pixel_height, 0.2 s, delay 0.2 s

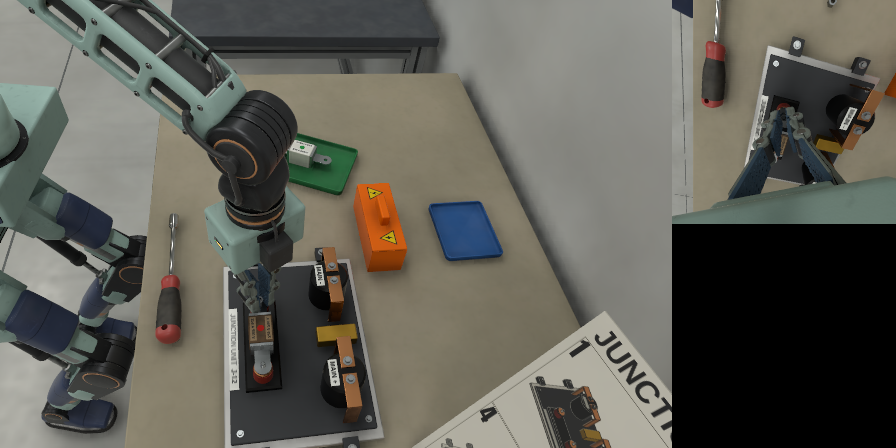R -49 604 364, 0 100 0, 78 0 62, 9. Camera 674, 7 77 63, 100 -9 0

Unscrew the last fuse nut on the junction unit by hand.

R258294070500500499515
